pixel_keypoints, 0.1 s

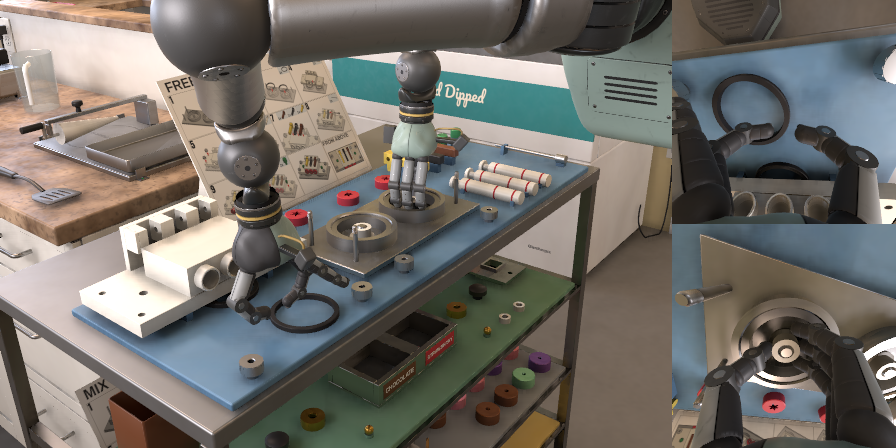R 141 -47 1339, 1 92 38, -36 36 -86, 27, tips 0 -21 145, 23 17 146, 0 23 147, -23 17 146. L -81 121 1020, 12 88 47, -77 38 -51, 21, tips 0 21 129, 23 -101 131, 0 -18 131, -23 -102 130. Base. Camera 566, -4 -91 -42

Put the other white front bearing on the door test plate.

R578365500580454502572468499t500499500i500502500m500501500r500500500 L427532505430652505454632505t500500500i500498498m500499500r500498499
